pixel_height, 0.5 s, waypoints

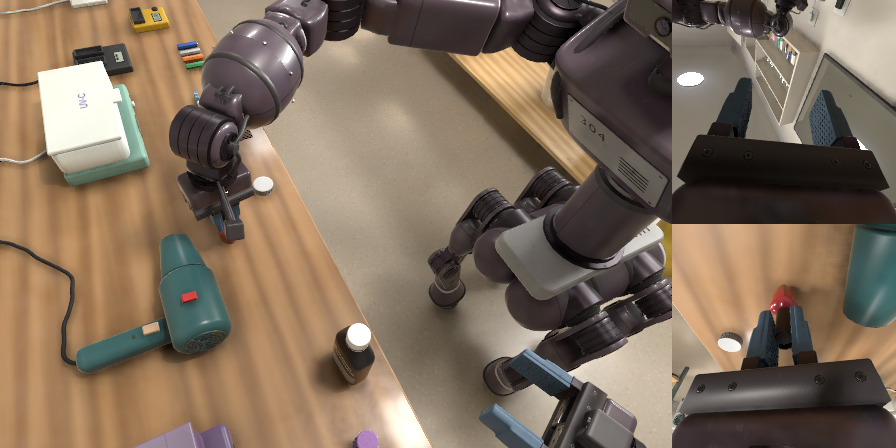R -145 565 409, 0 100 0, -82 0 -57, 16. L 215 442 110, -77 0 64, -64 0 -77, 62. Camera 633, 6 81 58, 100 -7 0

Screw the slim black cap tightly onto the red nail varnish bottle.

R223216065500546500484 L496375190500497500492
